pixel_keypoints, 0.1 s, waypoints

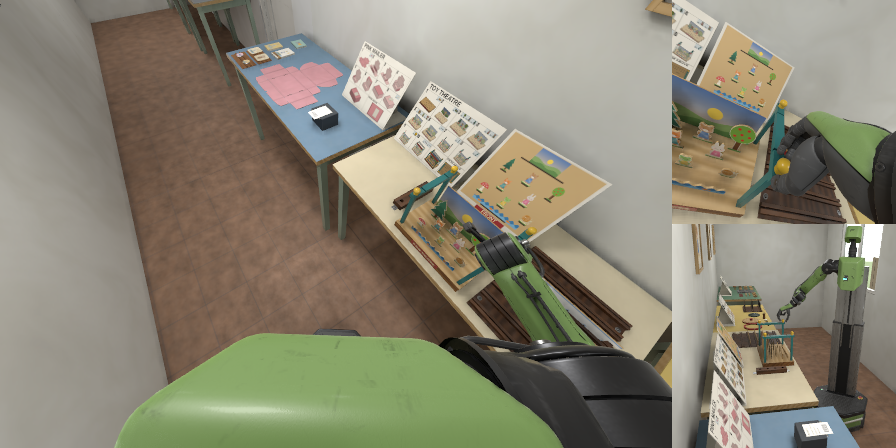R 437 101 625, 11 46 88, 94 -33 6, 31, tips 14 24 125, 24 70 125, 6 70 125, -10 40 66. Base. Camera 1632, 0 -51 -86

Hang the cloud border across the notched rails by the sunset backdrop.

R682527496645557496665547498t500501499m499500500r500500500 B500500500
